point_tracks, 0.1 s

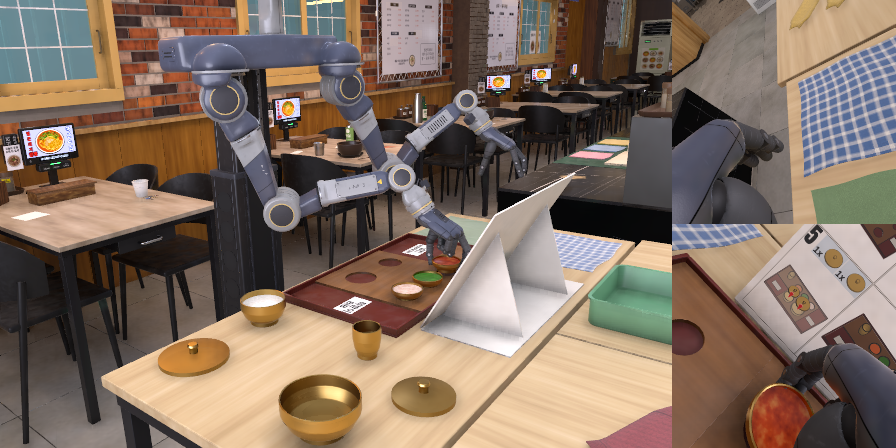R 275 93 1437, 4 96 29, 90 9 -42, 61, tips 15 8 124, 24 83 125, 6 85 125, -10 43 56, -22 41 51. L 495 -154 1739, 4 96 28, -94 -6 34, 96, tips 15 12 123, 21 -106 124, 4 -106 125, -13 -107 122, -28 -104 102. Base. Camera 547, -4 -96 -28
0: (446.8, 214.1, 1.403)
1: (430.1, 258.8, 1.455)
2: (462.1, 262.7, 1.420)
3: (0.015, 0.008, 0.124)
4: (0.024, 0.083, 0.125)
5: (0.006, 0.085, 0.125)
6: (-0.010, 0.043, 0.056)
7: (-0.022, 0.041, 0.051)
10: (501.6, 131.5, 1.705)
11: (480.1, 171.0, 1.759)
12: (520.1, 172.3, 1.719)
13: (0.015, 0.012, 0.123)
14: (0.021, -0.106, 0.124)
15: (0.004, -0.106, 0.125)
16: (-0.013, -0.107, 0.122)
17: (-0.028, -0.104, 0.102)
base: (0.000, 0.000, 0.000)

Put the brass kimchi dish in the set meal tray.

0: (446.7, 216.3, 1.405)
1: (432.9, 261.2, 1.454)
2: (458.9, 264.4, 1.426)
3: (0.017, 0.030, 0.122)
4: (0.023, 0.071, 0.124)
5: (0.006, 0.072, 0.123)
6: (-0.011, 0.043, 0.056)
7: (-0.021, 0.041, 0.051)
